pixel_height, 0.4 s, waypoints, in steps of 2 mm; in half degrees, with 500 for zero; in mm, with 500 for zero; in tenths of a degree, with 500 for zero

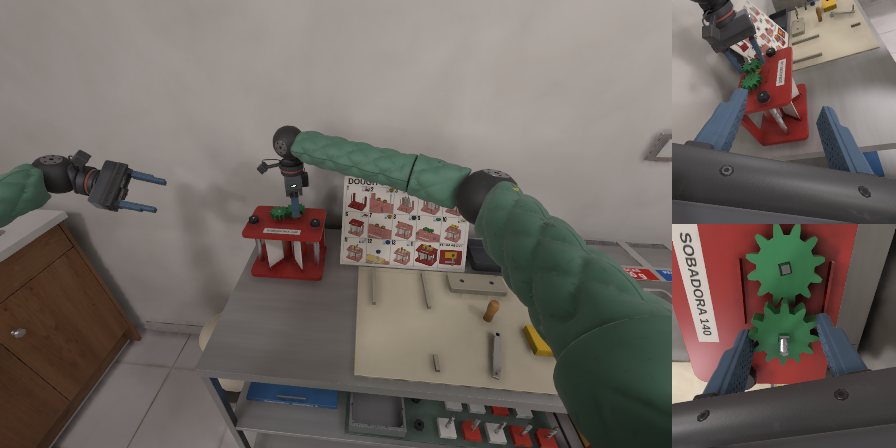R -124 487 756, 0 100 0, -17 0 98, 57. L -448 366 623, 95 31 8, -11 55 -83, 65. Base. Camera 1564, 0 59 81, 100 0 0

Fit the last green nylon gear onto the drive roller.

R295210532500500500490
